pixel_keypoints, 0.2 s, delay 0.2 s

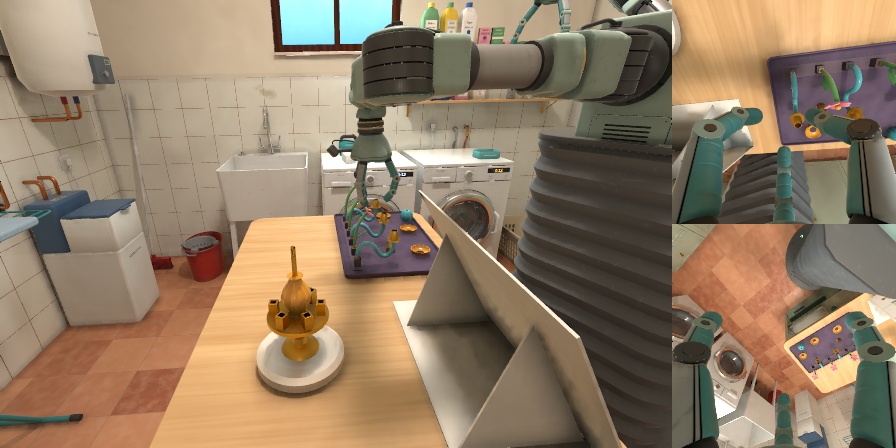R 585 -512 908, 2 93 38, -88 20 -43, 142, tips 0 -82 147, 71 41 147, -71 41 147. L 88 -67 799, 6 93 36, -46 -30 84, 56, tips 0 36 146, 31 -18 147, -31 -18 146. Base. Camera 452, -2 -93 -38

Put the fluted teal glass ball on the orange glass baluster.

R718149500 L546391633539452626556461628t500501500i500500500m499499500 B500500500
